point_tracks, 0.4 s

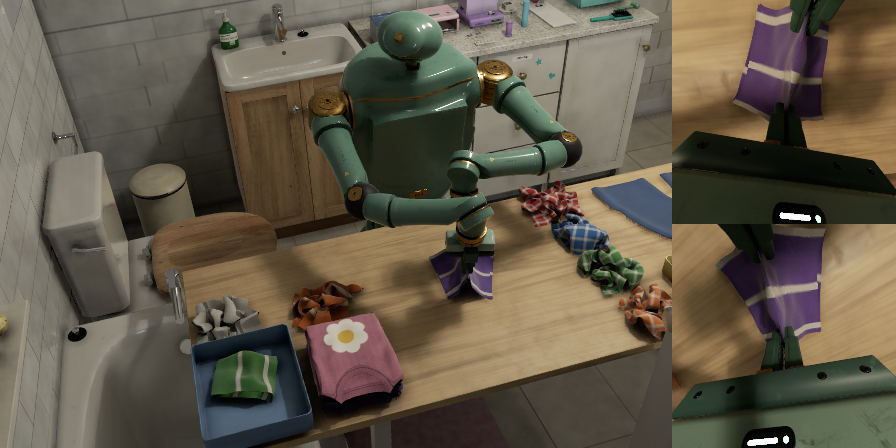R 324 108 1712, 8 65 75, 100 -2 -9, 5. L 328 48 1795, 6 89 46, -100 3 9, 3. Base. Camera 1243, -7 -78 -62
0: (469.4, 235.9, 1.622)
1: (461.1, 266.9, 1.713)
2: (471.2, 266.8, 1.711)
10: (462.8, 199.8, 1.740)
11: (457.2, 241.7, 1.796)
12: (466.3, 241.5, 1.794)
base: (0.000, 0.000, 0.000)

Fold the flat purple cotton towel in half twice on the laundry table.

0: (468.4, 225.9, 1.604)
1: (460.4, 257.7, 1.696)
2: (470.7, 257.8, 1.693)
10: (464.8, 188.6, 1.719)
11: (458.5, 231.2, 1.775)
12: (468.0, 231.2, 1.773)
